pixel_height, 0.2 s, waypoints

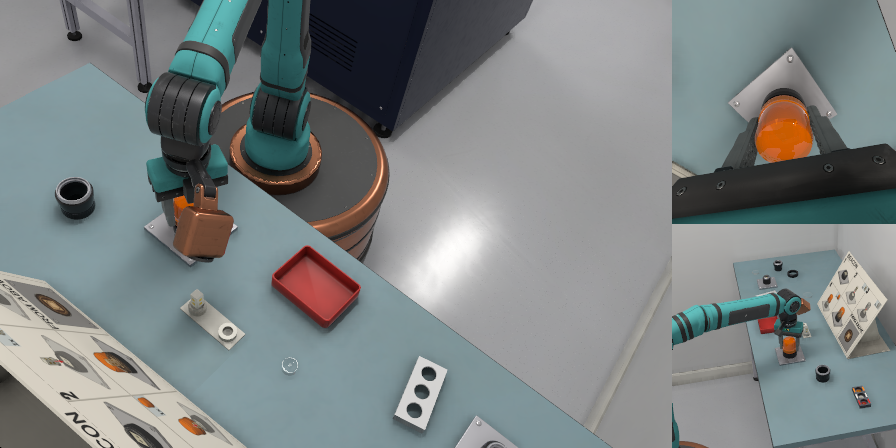R -118 806 623, 0 100 0, 89 0 45, 56. Camera 854, 12 78 61, 99 -15 0

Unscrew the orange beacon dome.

R189211049499448499494
